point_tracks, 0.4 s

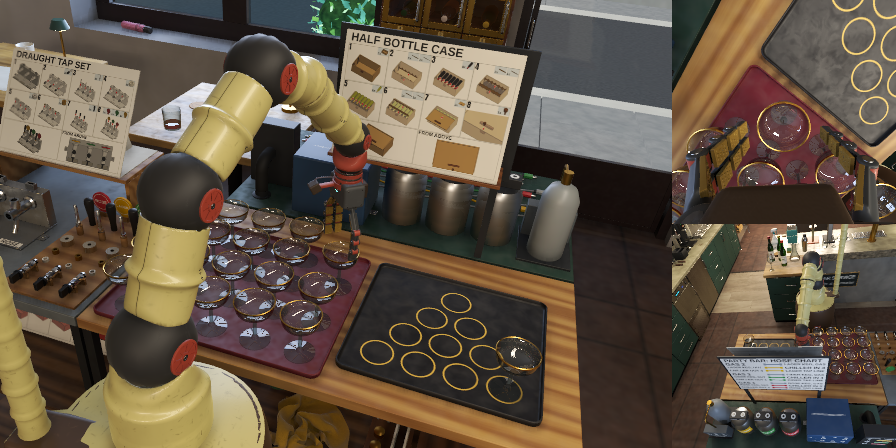R 15 45 1411, -7 84 54, 38 53 -76, 110. Camera 944, 7 -84 -54
0: (344.9, 199.1, 1.346)
1: (331.0, 227.2, 1.461)
2: (351.9, 256.7, 1.362)

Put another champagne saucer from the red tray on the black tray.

0: (343.7, 206.0, 1.356)
1: (330.6, 234.5, 1.466)
2: (349.7, 261.9, 1.375)
